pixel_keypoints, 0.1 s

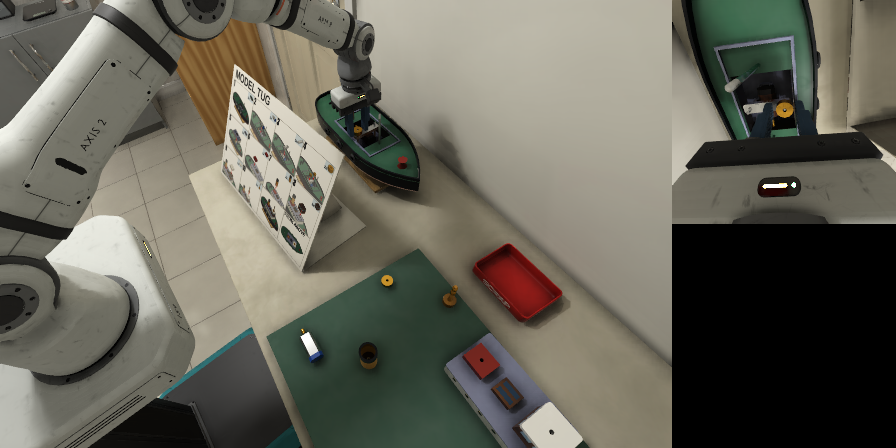R 56 -247 856, 9 56 82, -87 45 -21, 31. Base. Camera 675, -10 -56 -82

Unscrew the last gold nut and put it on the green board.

R519294499530355492511358508 B500500500
